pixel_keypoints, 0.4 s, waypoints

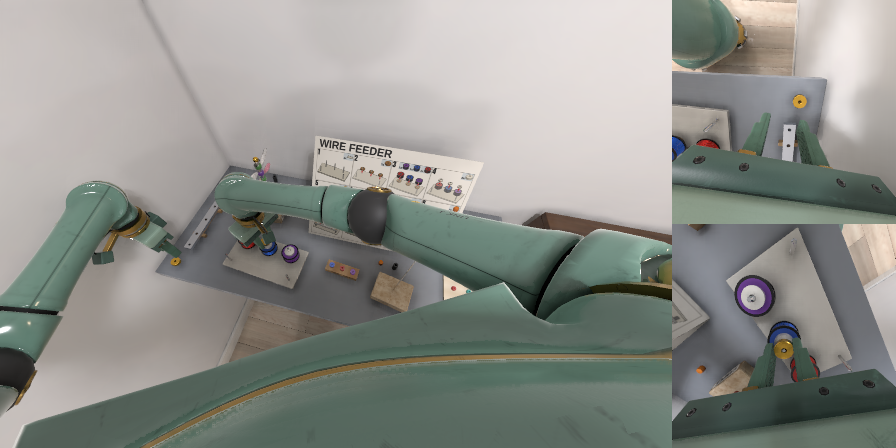R -203 47 640, 0 53 85, -59 68 -43, 24. L -451 69 605, 0 53 85, -91 -36 22, 38. Base. Head -15 58. Camera 641, 0 -53 -85

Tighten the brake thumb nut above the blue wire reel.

R415488499432523485425524514 L300502500325530500341543500 B500500500 E500500
